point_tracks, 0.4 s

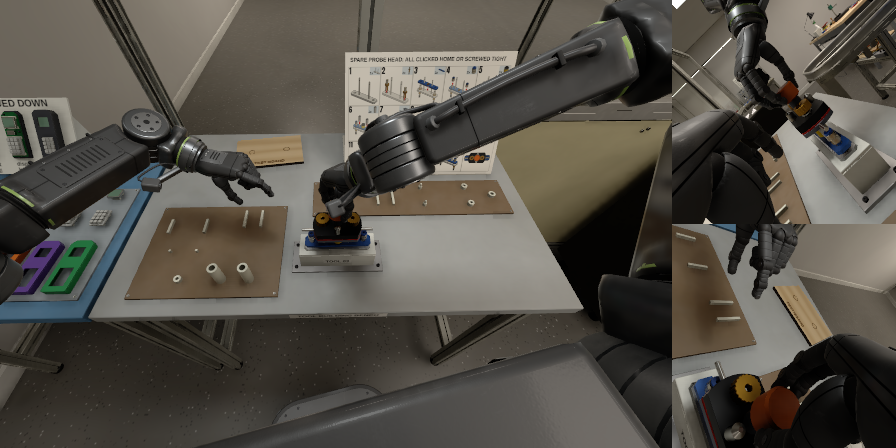R 3 -26 482, 1 61 79, -55 -66 51, 27, tips 13 19 104, 20 59 105, 4 58 105, -8 34 48, -18 34 43. L -165 -54 539, 42 58 69, -90 16 42, 46, tips 12 1 103, 13 -79 103, 5 -36 62, -8 -33 55, -18 -32 50. Base. Head -13 53. Camera 535, 0 -59 -80
0: (336.5, 154.0, 0.387)
1: (344.3, 216.9, 0.470)
2: (329.8, 200.5, 0.494)
3: (0.013, 0.019, 0.104)
4: (0.020, 0.059, 0.105)
5: (0.004, 0.058, 0.105)
6: (-0.008, 0.034, 0.048)
7: (-0.018, 0.034, 0.043)
10: (207.8, 149.9, 0.456)
11: (240.6, 199.3, 0.553)
12: (265.8, 192.8, 0.525)
13: (0.012, 0.001, 0.103)
14: (0.013, -0.079, 0.103)
15: (0.005, -0.036, 0.062)
16: (-0.008, -0.033, 0.055)
17: (-0.018, -0.032, 0.050)
base: (0.000, 0.000, 0.000)
head: (-0.228, 0.931)

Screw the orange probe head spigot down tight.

0: (336.7, 153.7, 0.386)
1: (332.6, 214.0, 0.473)
2: (340.6, 201.9, 0.491)
3: (0.016, 0.037, 0.099)
4: (0.019, 0.049, 0.103)
5: (0.004, 0.049, 0.102)
6: (-0.008, 0.035, 0.047)
7: (-0.018, 0.035, 0.042)
10: (207.4, 150.0, 0.456)
11: (240.3, 199.4, 0.553)
12: (265.4, 192.9, 0.525)
13: (0.012, 0.001, 0.102)
16: (-0.008, -0.033, 0.054)
head: (-0.227, 0.930)
